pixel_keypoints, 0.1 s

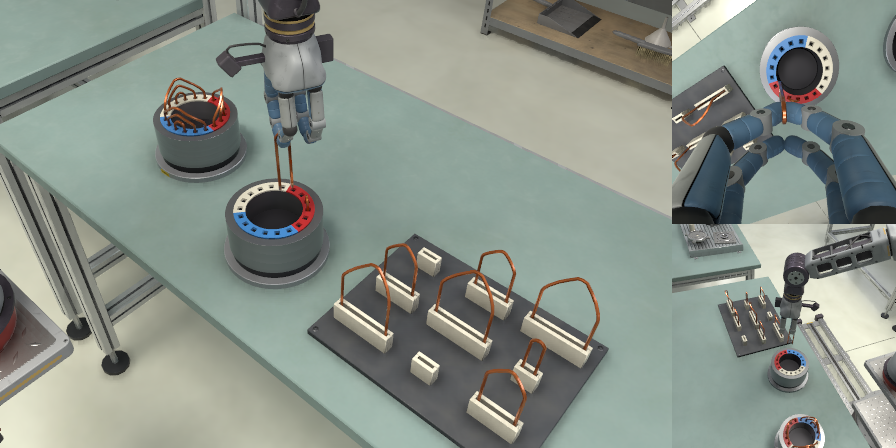R -55 -122 888, 0 71 70, -36 -66 66, 0, tips 18 -4 145, 18 5 144, -18 7 145, -18 -7 146. Base. Camera 1636, 1 -71 -71

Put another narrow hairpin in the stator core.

R442234521450357519444346518t500501500i500497498m500498499r500502499 B500500500
